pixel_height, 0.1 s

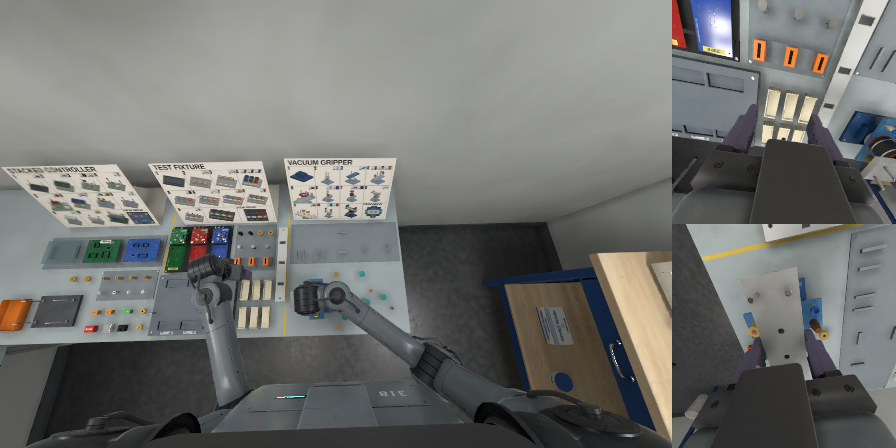R -76 835 -2, 0 100 0, -3 0 100, 56. L -353 825 76, 0 100 0, 100 0 3, 71. Base. Camera 980, 0 95 31, 100 0 0

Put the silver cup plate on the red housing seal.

R313298142500500500488 L237275155 B500500500
